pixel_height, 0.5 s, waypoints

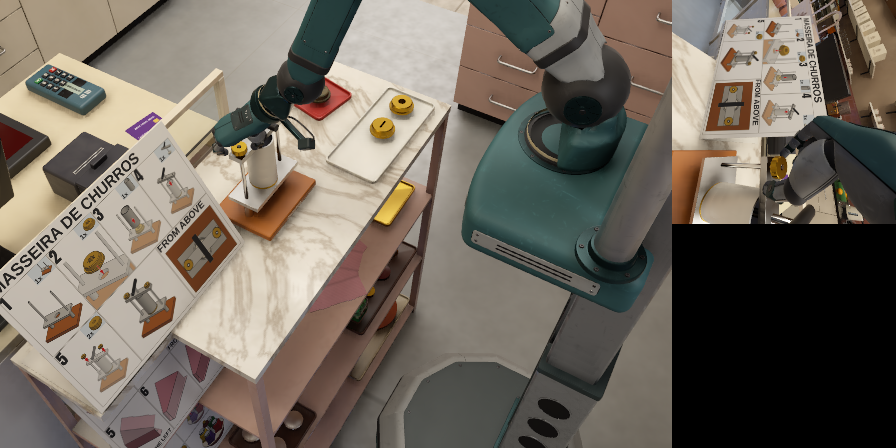R -177 922 905, -7 90 42, -97 3 -25, 25, tips 15 19 125, 15 75 125, 6 44 74. Base. Camera 1135, 0 78 62, 100 0 0

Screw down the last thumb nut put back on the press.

R238147213503497500493t500505500i500495500m500500501 B500500500
